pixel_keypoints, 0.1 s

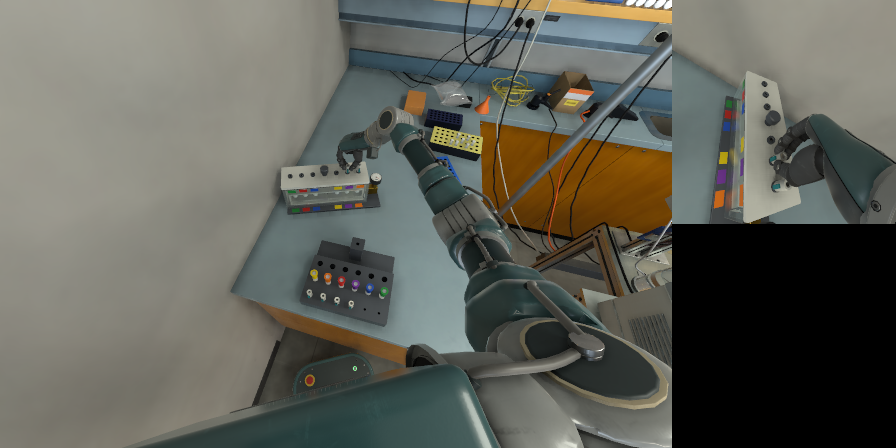R 40 -191 801, -6 50 87, -90 -39 17, 5, tips 15 35 124, 23 56 125, 6 56 125, -10 43 56, -22 42 51. Base. Head -13 58. Camera 737, 0 -53 -85

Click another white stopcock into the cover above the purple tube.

R515369502513414502508411500t501509497i500496499m500496499r500500500l500500501 B500500500 E500500
